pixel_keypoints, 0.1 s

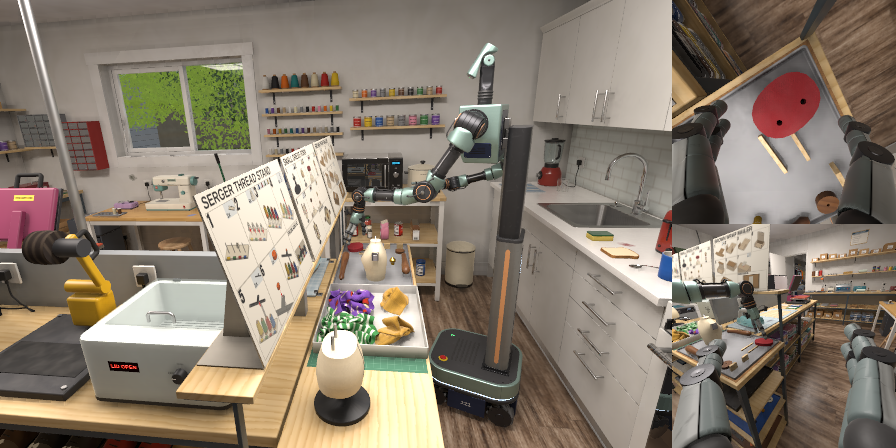R 488 -212 2090, -93 14 -33, -36 -26 90, 126, tips 0 -75 146, 12 74 147, -12 74 147. L 101 67 1862, -8 89 45, 66 -29 69, 124, tips 0 71 146, 12 -70 147, -12 -70 147. Base. Camera 692, -4 -96 -29

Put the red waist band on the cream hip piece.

R600441500t500500500i500500500m500500500 L521494506526519503511531509t500495502i500503501m500503501 B500500500
